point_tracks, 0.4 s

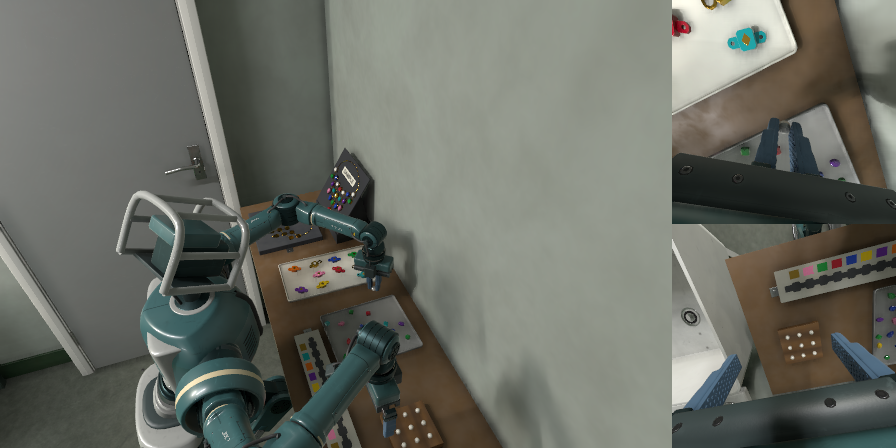R 85 371 948, 5 78 63, -31 -59 75, 110. L 119 193 1443, 6 78 62, 93 19 -33, 14. Base. Camera 1124, -5 -78 -63
0: (376.7, 369.7, 0.873)
1: (388.6, 432.6, 0.899)
2: (364.9, 376.8, 0.997)
10: (372.8, 256.5, 1.368)
11: (378.3, 285.8, 1.438)
12: (368.0, 283.3, 1.449)
base: (0.000, 0.000, 0.000)

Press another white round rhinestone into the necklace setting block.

0: (376.6, 369.5, 0.873)
1: (388.5, 432.5, 0.899)
2: (364.8, 376.7, 0.997)
10: (348.7, 238.4, 1.430)
11: (352.5, 267.3, 1.500)
12: (347.3, 265.2, 1.509)
